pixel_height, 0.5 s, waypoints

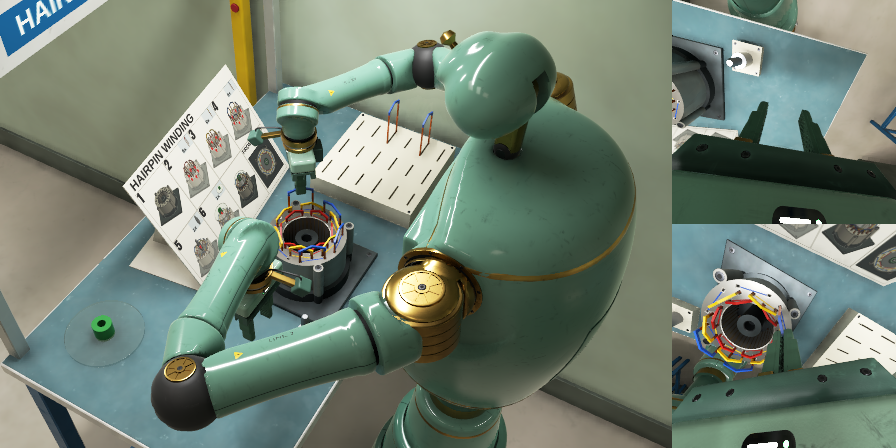R -53 1141 1127, 0 100 0, -19 0 98, 2. L -116 1112 770, 1 100 0, -49 0 -87, 44. Base. Camera 1334, 1 74 67, 100 -2 0

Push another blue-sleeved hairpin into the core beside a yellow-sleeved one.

R300196163500500500523 L257321221 B500500500
